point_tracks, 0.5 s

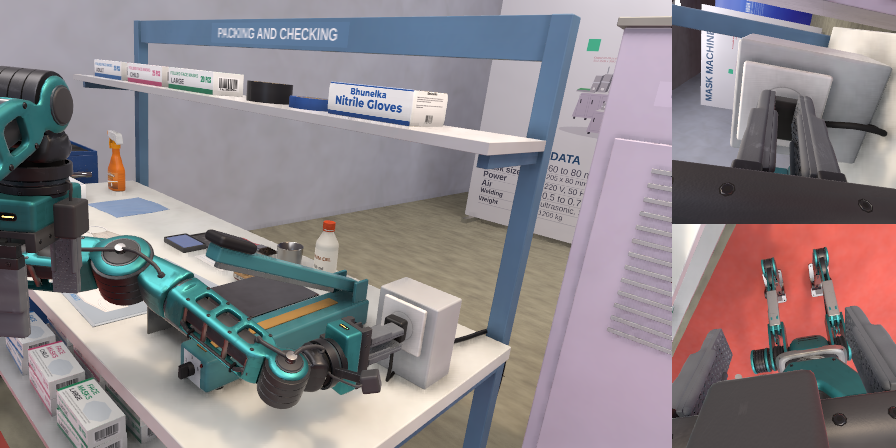R -314 83 524, -10 96 28, 3 28 -96, 94. L 89 182 783, 76 -11 64, -10 96 28, 16. Camera 482, 10 -96 -27
0: (33.7, 191.0, 0.491)
1: (67.8, 279.4, 0.579)
2: (9.0, 325.7, 0.470)
10: (333.3, 358.1, 0.707)
11: (389.1, 346.9, 0.788)
12: (392.0, 326.8, 0.778)

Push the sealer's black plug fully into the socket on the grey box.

10: (331.6, 356.7, 0.710)
11: (385.7, 344.7, 0.794)
12: (388.6, 324.8, 0.784)
